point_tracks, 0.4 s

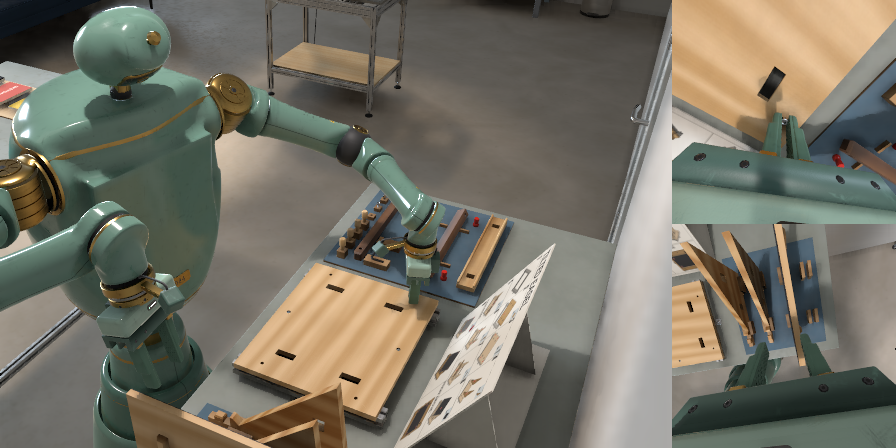R -241 199 980, 21 87 45, -40 49 -77, 45. L 169 156 1528, -3 83 56, 6 -56 83, 8. Base. Camera 1037, 2 -82 -56
0: (133.5, 294.4, 0.926)
1: (175.8, 350.6, 1.005)
2: (148.3, 380.8, 0.955)
10: (418.0, 250.3, 1.461)
11: (412.4, 290.7, 1.540)
12: (412.8, 299.1, 1.517)
base: (0.000, 0.000, 0.000)

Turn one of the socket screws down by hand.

0: (133.5, 294.3, 0.926)
1: (175.7, 350.5, 1.005)
2: (148.3, 380.7, 0.955)
10: (417.9, 250.5, 1.462)
11: (413.2, 292.2, 1.537)
12: (412.2, 298.0, 1.520)
